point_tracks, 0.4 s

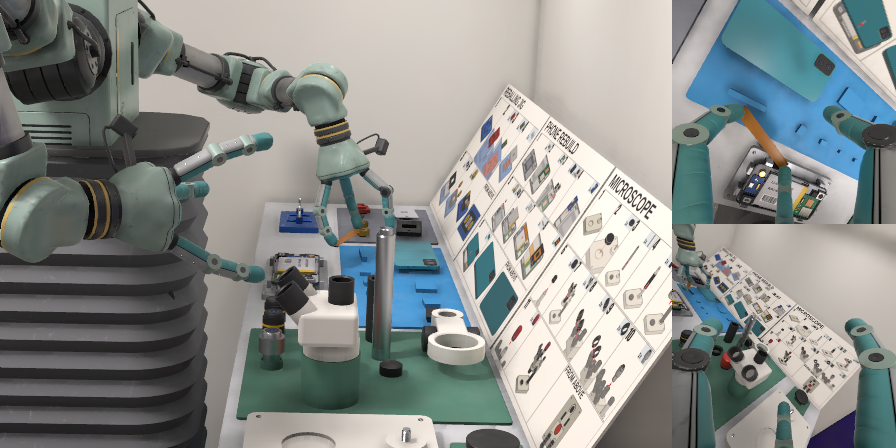R -108 -24 1212, 80 -6 60, 60 19 -78, 142, tips 0 -82 147, 71 41 147, -71 41 147. L 39 4 1897, 27 95 16, 87 -17 -47, 100, tips 0 57 147, 52 -28 147, -51 -28 147. Base. Camera 1313, 3 -97 -25
0: (134.6, 206.4, 1.140)
1: (197.8, 188.5, 1.275)
2: (276.7, 215.0, 1.148)
3: (0.000, -0.082, 0.147)
4: (0.071, 0.041, 0.147)
5: (-0.071, 0.041, 0.147)
10: (338.8, 157.3, 1.878)
11: (389.4, 219.2, 1.869)
12: (327.4, 231.1, 1.925)
13: (0.000, 0.057, 0.147)
14: (0.052, -0.028, 0.147)
15: (-0.051, -0.028, 0.147)
base: (0.000, 0.000, 0.000)

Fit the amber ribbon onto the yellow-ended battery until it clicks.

0: (134.6, 206.2, 1.140)
1: (197.8, 188.5, 1.275)
2: (276.8, 214.8, 1.149)
10: (304.3, 163.5, 1.814)
11: (353.2, 226.7, 1.833)
12: (291.6, 239.8, 1.849)
14: (0.047, -0.027, 0.148)
15: (-0.047, -0.027, 0.147)
